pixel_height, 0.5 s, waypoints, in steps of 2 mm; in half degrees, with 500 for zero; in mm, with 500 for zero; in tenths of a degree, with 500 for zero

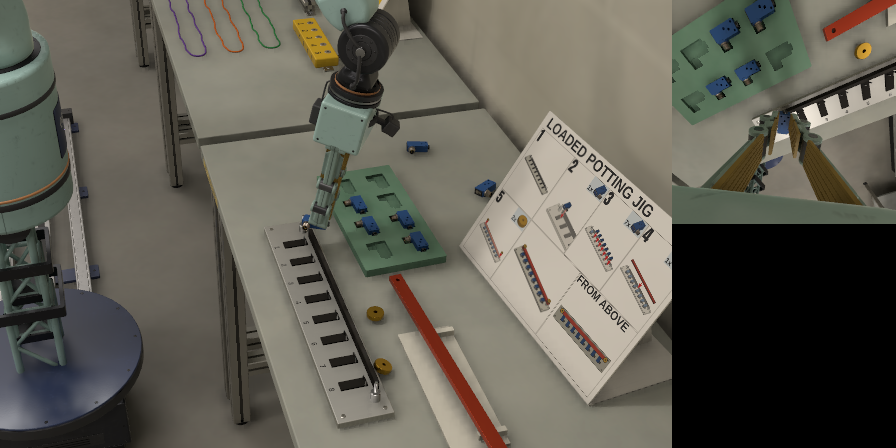R -1 1013 1380, -20 98 -1, -27 -7 -96, 20. Base. Camera 1957, 1 60 80, 100 -2 0

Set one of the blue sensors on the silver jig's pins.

R303217461508437506489 B500500500
